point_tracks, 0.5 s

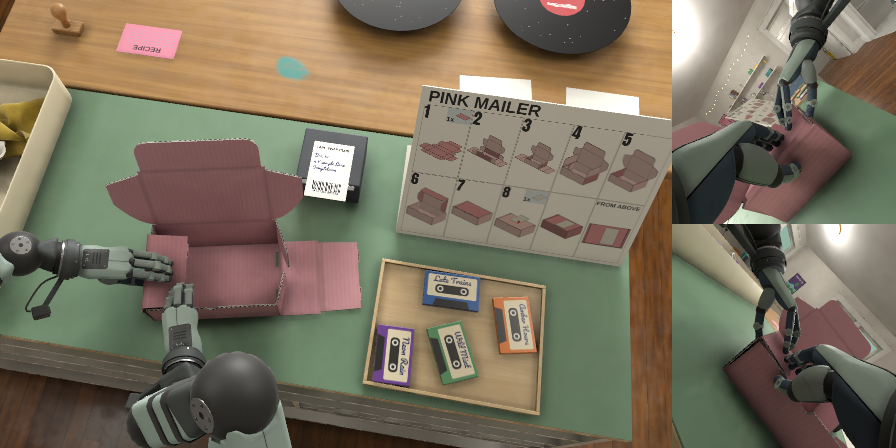R -261 160 1059, -8 -3 100, -17 -98 -5, 30, tips 15 47 100, 18 90 104, 4 89 105, -11 90 102. L -331 98 1080, 42 33 85, -91 19 37, 43, tips 14 -32 104, 16 -87 105, 4 -87 107, -11 -90 102. Base. Camera 1100, 1 -38 -92
0: (168.3, 332.2, 0.939)
1: (183.8, 331.9, 1.060)
2: (178.5, 302.9, 1.058)
3: (0.015, 0.047, 0.100)
4: (0.018, 0.090, 0.104)
5: (0.004, 0.089, 0.105)
6: (-0.011, 0.090, 0.102)
10: (91.4, 259.9, 0.978)
11: (129.0, 282.4, 1.092)
12: (157.9, 276.6, 1.068)
13: (0.014, -0.032, 0.104)
14: (0.016, -0.087, 0.105)
15: (0.004, -0.087, 0.107)
16: (-0.011, -0.090, 0.102)
base: (0.000, 0.000, 0.000)

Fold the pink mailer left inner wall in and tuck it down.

0: (168.6, 332.1, 0.940)
1: (184.8, 335.9, 1.061)
2: (178.0, 299.0, 1.058)
3: (0.016, 0.037, 0.102)
10: (91.8, 259.9, 0.979)
11: (124.6, 283.3, 1.096)
12: (162.9, 275.7, 1.065)
13: (0.011, -0.009, 0.105)
15: (0.004, -0.086, 0.107)
16: (-0.010, -0.090, 0.102)
